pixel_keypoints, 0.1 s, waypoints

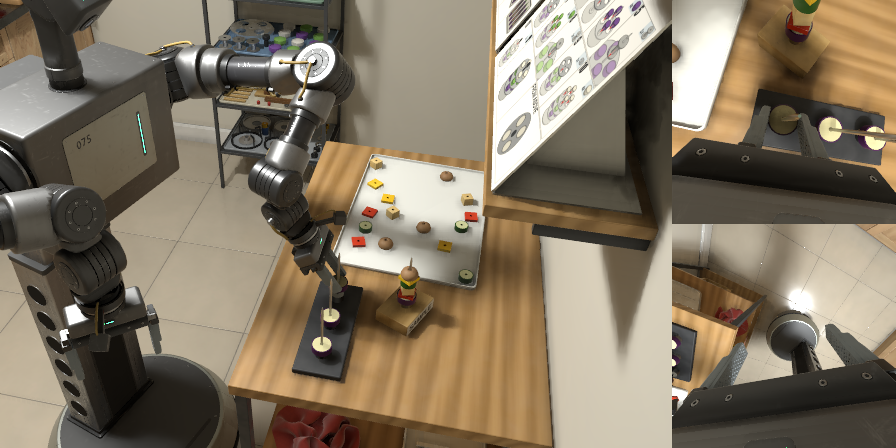R -346 213 1036, -3 77 63, -89 27 -36, 110. L 3 119 1403, 51 73 46, -21 62 -76, 39. Base. Camera 1053, 3 -77 -63

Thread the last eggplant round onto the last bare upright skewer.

R268620501324677501241718500 L471533511499604513502581507 B500500501
